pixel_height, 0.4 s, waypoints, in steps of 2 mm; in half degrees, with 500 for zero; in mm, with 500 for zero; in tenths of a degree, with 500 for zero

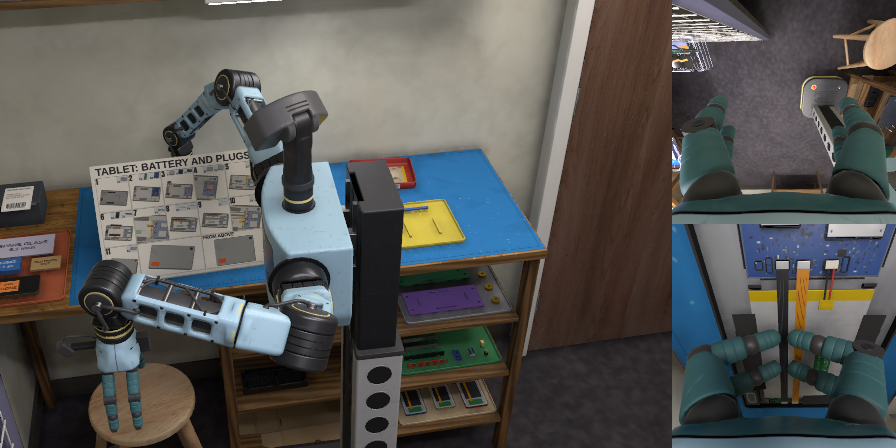R -421 1374 2012, 0 100 0, 17 0 -98, 5, tips 19 -10 110, 19 11 110, -19 11 110, -19 -11 110. L -336 1037 959, 0 100 0, -16 0 99, 112, tips 19 66 131, 19 -66 131, -19 -66 131, -19 66 131. Base. Camera 2227, 0 59 81, 100 -1 0

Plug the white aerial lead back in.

R186198429500500500499t500500499i500499499m500499499r500501499 L126391595500500500500 B500500500
